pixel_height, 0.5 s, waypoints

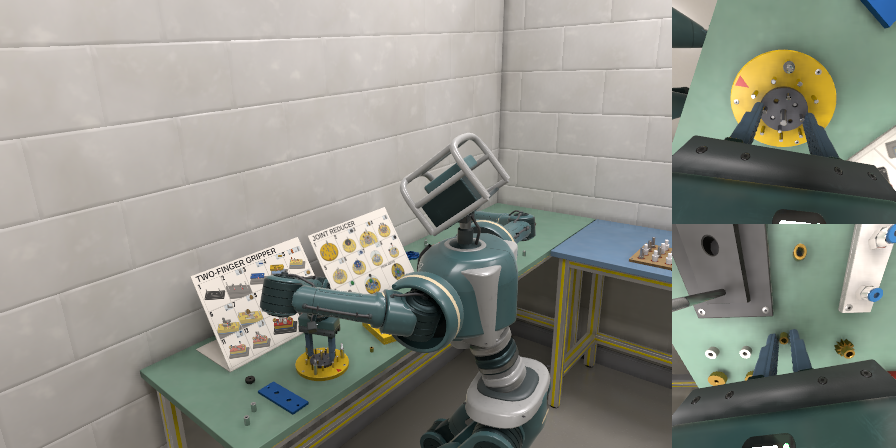R 484 844 1949, 1 100 -1, -83 1 55, 18. L -93 821 1318, -1 100 0, -92 0 39, 57. Base. Camera 861, -2 31 95, 100 6 0

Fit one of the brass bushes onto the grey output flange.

R467265016500500500482 L320353037500500500515 B499500500
